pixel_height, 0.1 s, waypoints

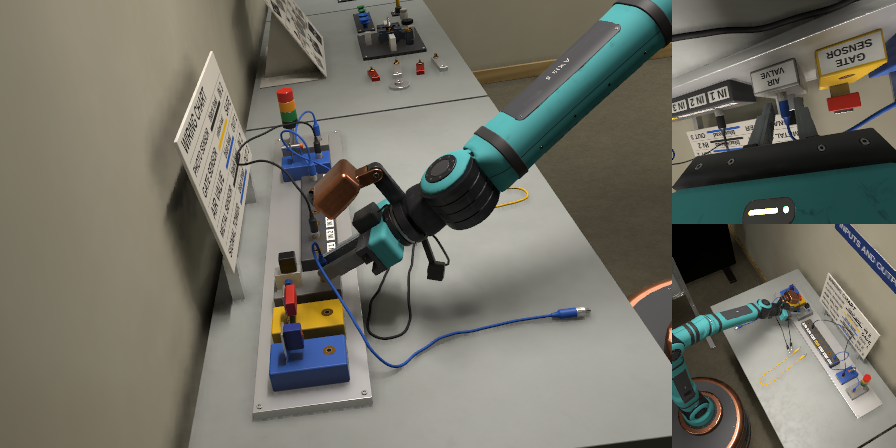R -86 558 842, -85 51 12, -14 0 -99, 27. Camera 627, -7 50 86, 99 14 0

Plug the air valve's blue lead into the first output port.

R348253088500500501500
